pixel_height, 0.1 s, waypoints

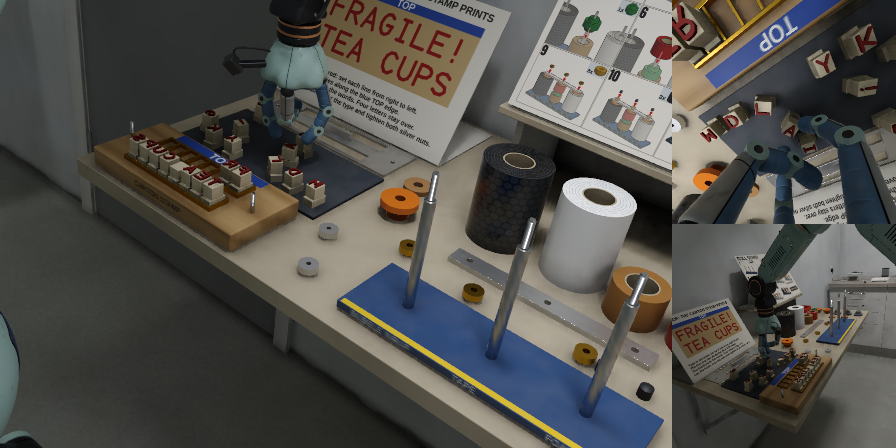R -11 529 1007, 0 100 0, 21 0 98, 38, tips 0 28 102, 23 13 147, -23 13 147. Base. Camera 589, 6 56 83, 99 -11 0

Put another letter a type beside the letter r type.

R289135061500500500500t500500500i500500500m500500501 B499500500
